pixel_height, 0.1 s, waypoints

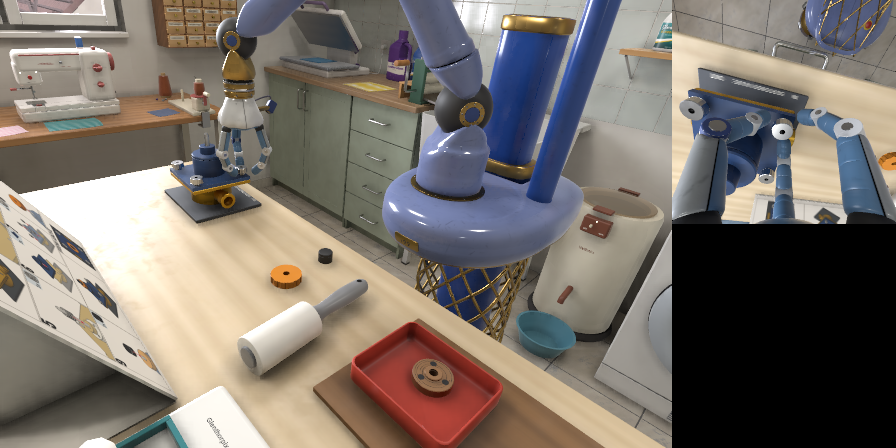R -181 323 826, 0 100 0, 42 0 -91, 35, tips 0 -26 146, 23 13 147, -22 13 147. Base. Camera 410, 3 48 88, 100 -6 0

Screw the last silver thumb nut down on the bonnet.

R249165087500501500501t500500500i500500499m499501500 B500500500
